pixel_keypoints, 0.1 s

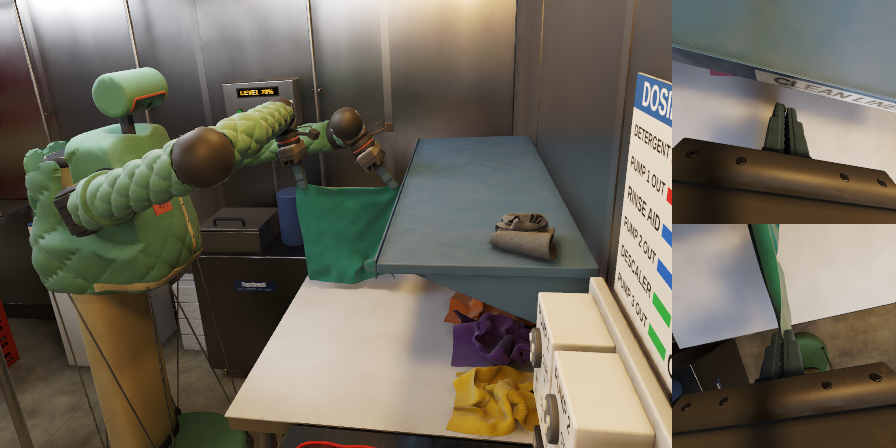R -92 -112 1557, 30 91 28, -21 35 -91, 2. L 156 -109 1502, 62 77 16, -21 35 -91, 3. Base. Camera 1646, -8 -94 -34

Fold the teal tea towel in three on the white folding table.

R453383499468442496467444501 L529391499555444496556440501 B500500500
